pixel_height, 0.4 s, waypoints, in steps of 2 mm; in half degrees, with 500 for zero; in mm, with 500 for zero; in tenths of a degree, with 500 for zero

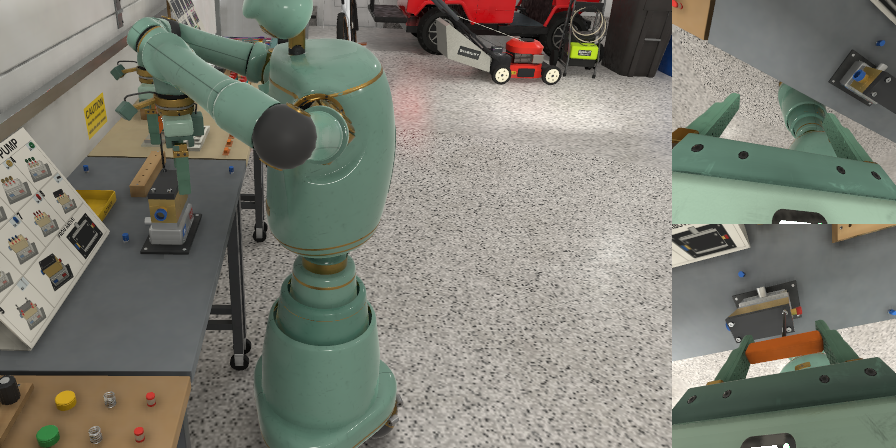R -390 475 1258, 0 100 0, -4 0 100, 79. L -268 445 968, 0 100 0, -30 0 95, 110. Base. Camera 1567, 2 49 87, 100 -4 0

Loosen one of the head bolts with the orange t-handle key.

R159132545500500500490 L181173561 B500500500
